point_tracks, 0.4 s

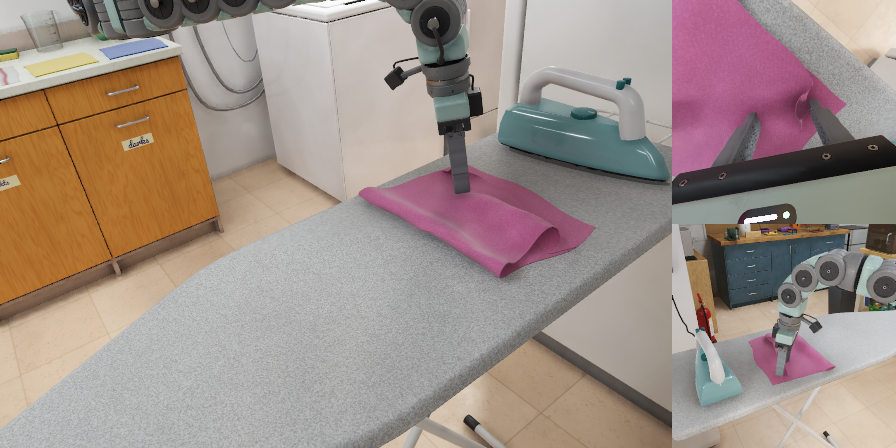R 203 -82 842, 23 83 50, 13 -54 83, 65. Base. Camera 1302, -10 -84 -54
0: (450.0, 103.6, 0.782)
1: (460.9, 185.6, 0.807)
2: (457.1, 161.7, 0.878)
base: (0.000, 0.000, 0.000)

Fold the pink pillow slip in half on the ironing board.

0: (452.3, 92.3, 0.816)
1: (456.7, 172.0, 0.843)
2: (453.3, 149.8, 0.914)
